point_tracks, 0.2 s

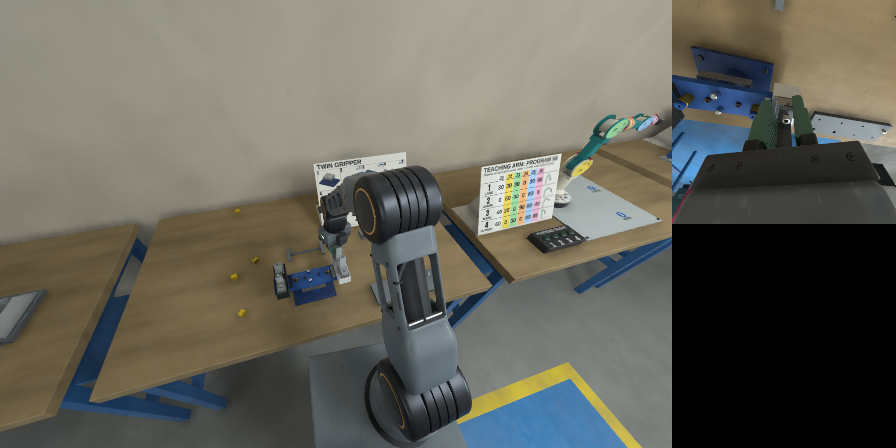R -5 78 780, -1 70 72, 79 -44 43, 22. Base. Head -10 46. Camera 763, 0 -69 -72
0: (333.7, 221.3, 0.693)
1: (328.8, 248.4, 0.770)
2: (338.4, 242.5, 0.789)
base: (0.000, 0.000, 0.000)
head: (-0.175, 0.803)

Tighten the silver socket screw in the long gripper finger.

0: (333.7, 220.9, 0.692)
1: (328.8, 248.1, 0.769)
2: (338.4, 242.3, 0.787)
head: (-0.172, 0.804)
